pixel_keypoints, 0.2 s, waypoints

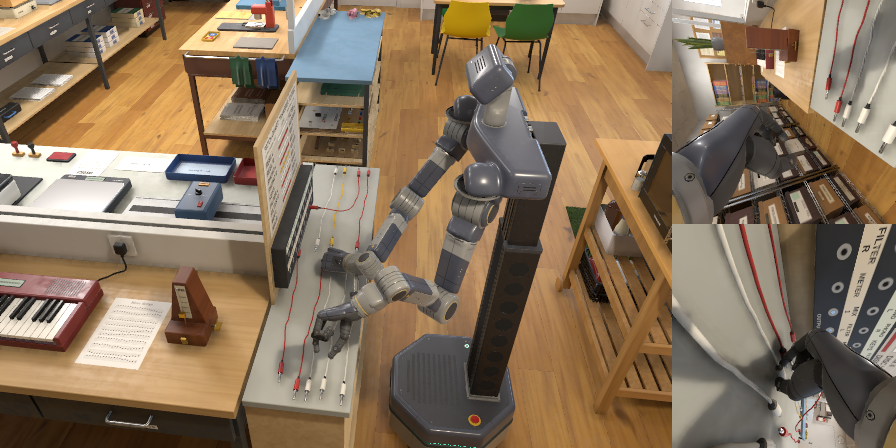R -9 145 1798, 1 12 99, -98 -17 4, 7, tips 11 31 124, 15 63 125, 6 43 74, -10 40 66, -21 39 59. L -28 310 1293, -32 95 -6, 89 27 -37, 13, tips 16 -27 124, 16 -66 125, 7 -43 74, -9 -40 66, -22 -39 60. Base. Camera 1222, -1 -79 -61

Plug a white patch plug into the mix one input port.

R496559502498563502493562502t504504500i500496500m500500500r500500499l500500500 L503617500t500500500i500500500m500500500l501500500 B500500500
